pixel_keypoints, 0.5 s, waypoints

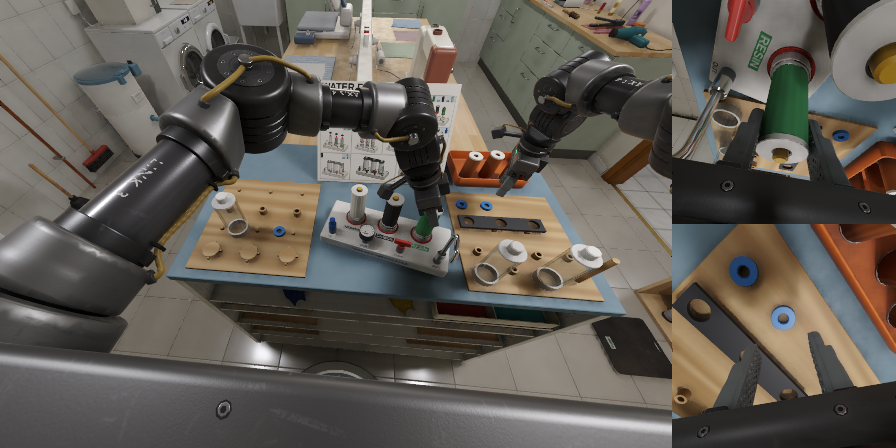R 472 -108 682, 0 59 81, 50 -70 51, 46. L 235 -23 589, 42 57 71, 8 -80 60, 40. Camera 1465, 0 -60 -80

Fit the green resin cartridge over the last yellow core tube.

R692389500663453500666431500 L585436509593482488594491528
